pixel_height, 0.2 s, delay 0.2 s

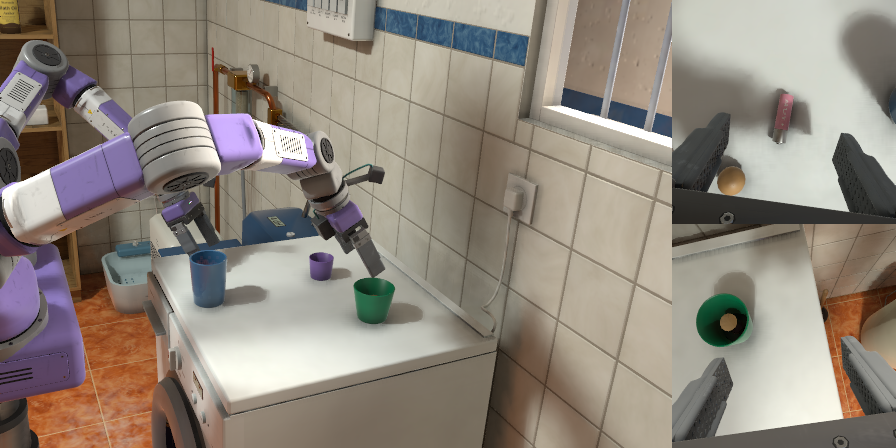R 72 508 1131, 46 86 21, 42 0 -91, 94. L -263 648 1445, 49 87 -9, -18 0 -98, 89. Camera 699, 2 37 93, 100 -5 0

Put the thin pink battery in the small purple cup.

R361255191 L209260021500501500448
